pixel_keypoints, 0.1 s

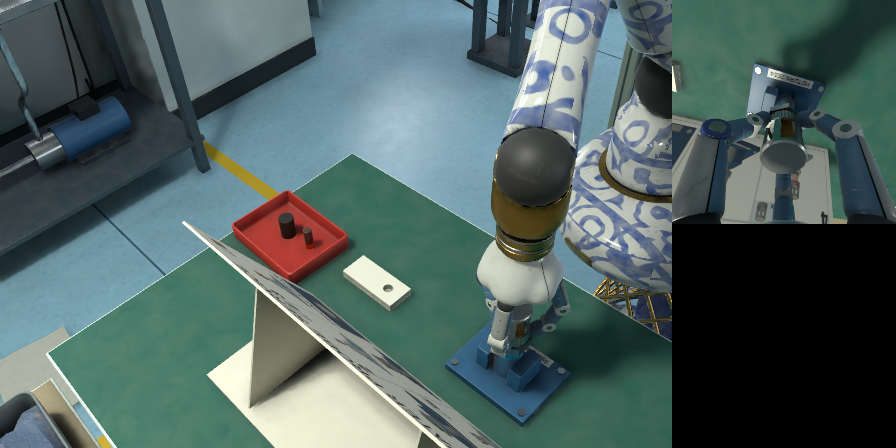R 213 126 808, 10 72 69, 47 58 -67, 32, tips 0 -25 146, 21 12 146, -21 11 146. Camera 1616, -10 -72 -69

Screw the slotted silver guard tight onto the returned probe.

R684553499672636494678672504t500525487i469482479m530484481
